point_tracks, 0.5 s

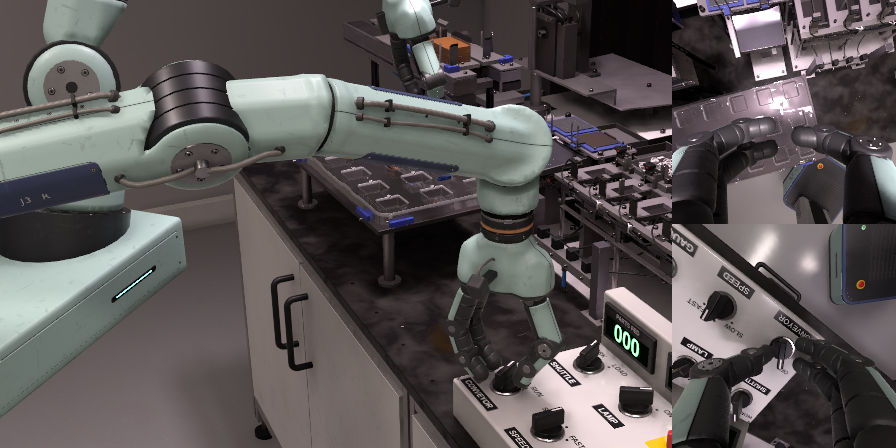R 201 170 1292, 5 91 42, -80 -21 56, 25, tips 0 -25 176, 15 23 178, -15 23 178. L 144 -191 1650, 27 87 42, 20 37 -91, 16, tips 0 20 158, 15 -18 160, -15 -18 160. Camera 682, -5 -91 -42
0: (504.8, 276.0, 1.242)
1: (519.8, 370.3, 1.279)
2: (486.1, 359.4, 1.304)
3: (0.000, -0.025, 0.176)
4: (0.015, 0.023, 0.178)
5: (-0.015, 0.023, 0.178)
10: (409.4, 24.4, 1.600)
11: (432.0, 101.5, 1.634)
12: (425.3, 95.2, 1.666)
13: (0.000, 0.020, 0.158)
14: (0.015, -0.018, 0.160)
15: (-0.015, -0.018, 0.160)

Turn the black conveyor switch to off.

0: (505.5, 256.1, 1.231)
1: (520.6, 351.8, 1.268)
2: (486.8, 341.3, 1.293)
3: (0.000, -0.024, 0.176)
4: (0.015, 0.024, 0.178)
5: (-0.015, 0.024, 0.178)
10: (409.6, 24.6, 1.600)
11: (432.2, 101.6, 1.634)
12: (425.4, 95.4, 1.667)
